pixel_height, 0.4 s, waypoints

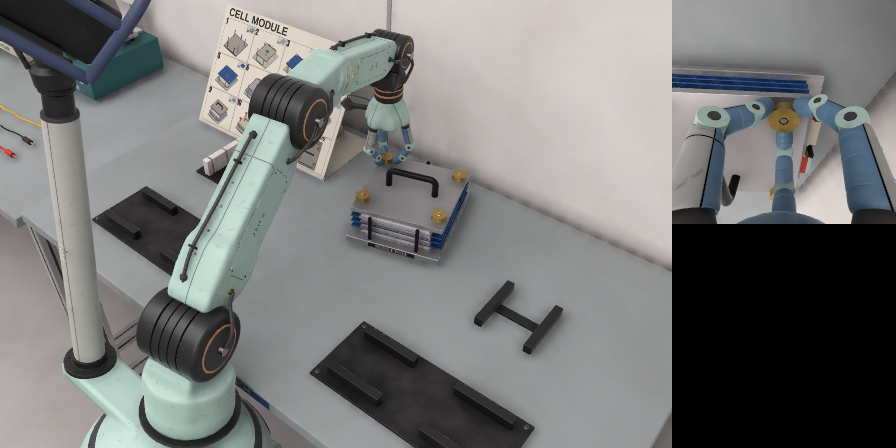R 88 896 1232, 0 100 0, 77 0 63, 23, tips 0 -19 146, 16 9 146, -18 11 145. Base. Camera 991, -2 66 75, 100 2 0

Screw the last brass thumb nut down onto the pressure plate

R386156094500602499486t500509496i487496494m513491493 B499500500
